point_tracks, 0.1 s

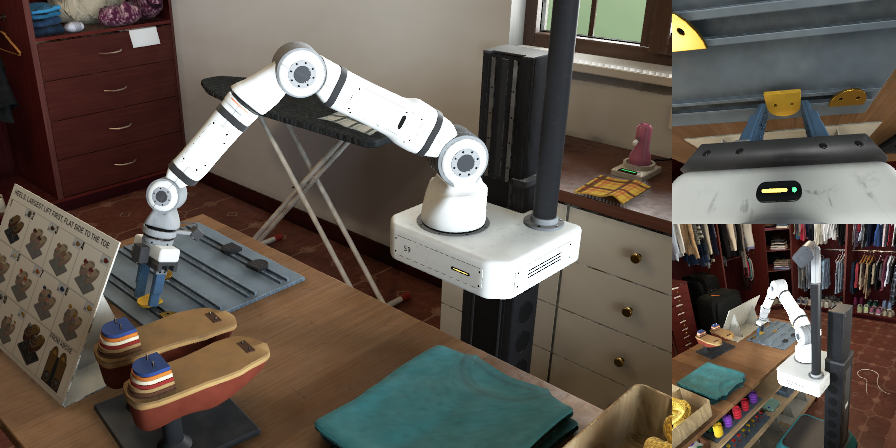R -400 152 1583, -23 96 18, 68 29 -68, 46. Base. Camera 806, -2 -91 -41
0: (156.5, 240.9, 1.561)
1: (138.0, 289.5, 1.605)
2: (153.8, 300.5, 1.560)
base: (0.000, 0.000, 0.000)

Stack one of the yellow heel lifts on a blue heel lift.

0: (156.9, 241.1, 1.561)
1: (143.1, 292.9, 1.592)
2: (149.3, 297.3, 1.574)
